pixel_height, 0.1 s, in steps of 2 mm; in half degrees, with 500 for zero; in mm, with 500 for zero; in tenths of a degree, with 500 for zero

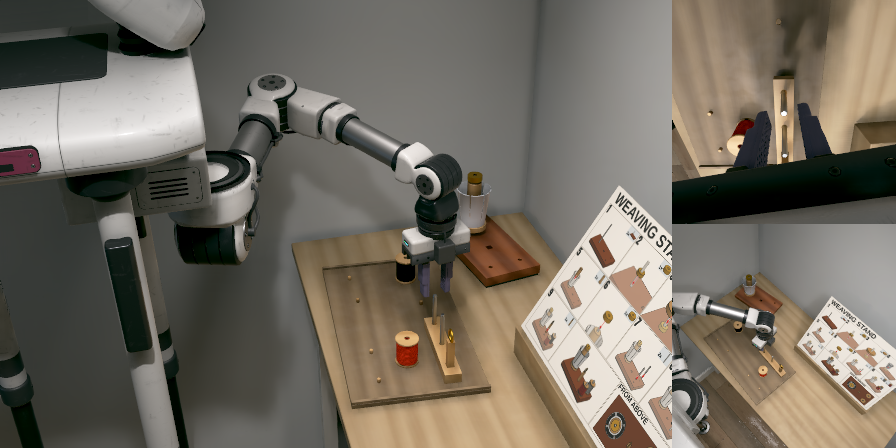R 144 906 1298, 0 100 1, 94 0 34, 30. Base. Camera 1857, -2 51 86, 100 4 0

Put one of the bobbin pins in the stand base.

R434294466500500500496
